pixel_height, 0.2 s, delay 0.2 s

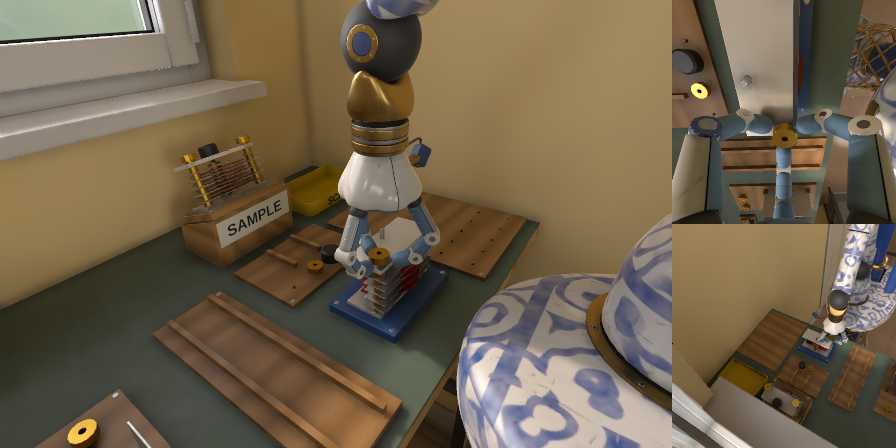R 40 278 388, 0 100 0, 33 0 -94, 31, tips 0 -23 133, 21 12 132, -21 12 132. Base. Camera 365, -2 49 87, 100 5 0

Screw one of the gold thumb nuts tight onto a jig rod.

R378260091500479500488t500504500i493497500m504498500 B500500500
